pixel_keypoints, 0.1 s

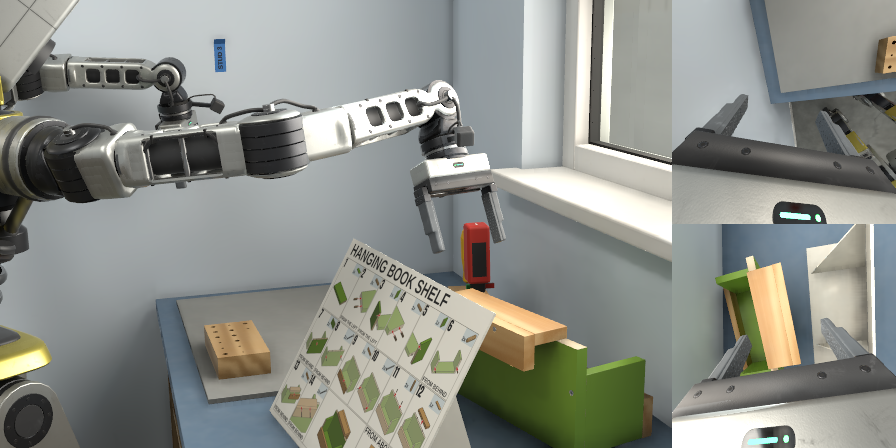R 193 22 1388, 23 96 -17, -88 13 -46, 98. L -305 -103 1962, 13 93 35, -14 37 -92, 96. Base. Camera 613, -3 -98 -22

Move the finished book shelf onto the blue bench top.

R609400499661508499596524499 L341340500 B500500500
